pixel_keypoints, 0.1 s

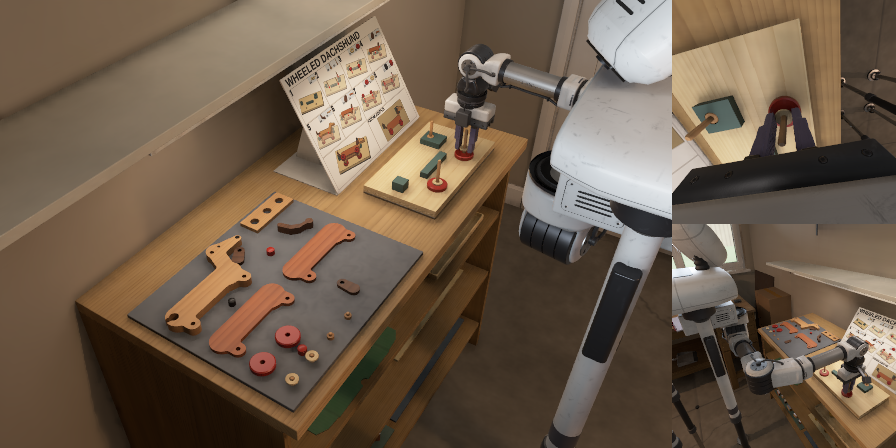R 318 -194 1629, 1 77 64, 84 34 -43, 23. Base. Camera 956, -1 -77 -64

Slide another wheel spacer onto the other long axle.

R633323503620383502633388504
